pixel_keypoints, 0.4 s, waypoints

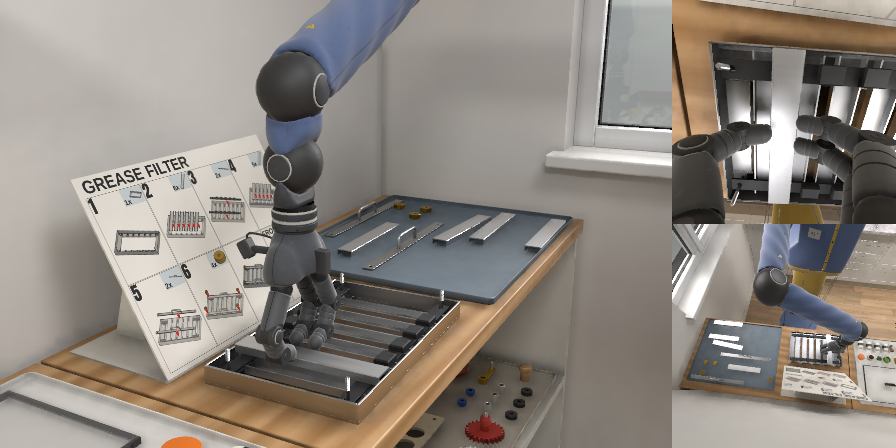R -53 175 1040, 1 96 27, 46 -25 85, 26, tips 0 -26 158, 15 23 160, -15 23 160. Base. Camera 488, -1 -96 -28

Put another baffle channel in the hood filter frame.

R459558498451692496470670500t500498500i500502500m500502500
